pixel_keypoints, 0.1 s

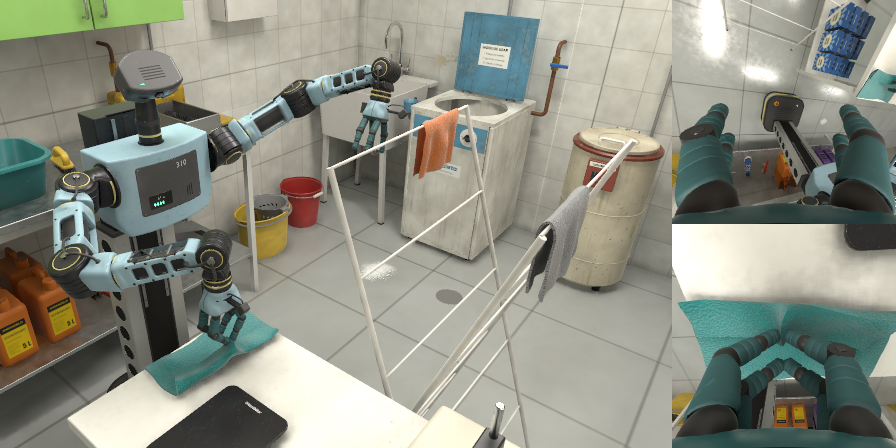R -250 247 1188, -2 88 48, -65 35 -67, 2, tips 18 -11 130, 19 7 129, -19 6 128, -19 -6 128. L 98 -225 1565, -20 96 20, -39 11 -91, 112, tips 19 66 131, 19 -66 131, -19 -66 131, -19 66 131. Camera 1701, 2 -88 -48

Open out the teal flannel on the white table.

R384590491391654489386658493t500509496i500490496m500491496r500509496 L541323500
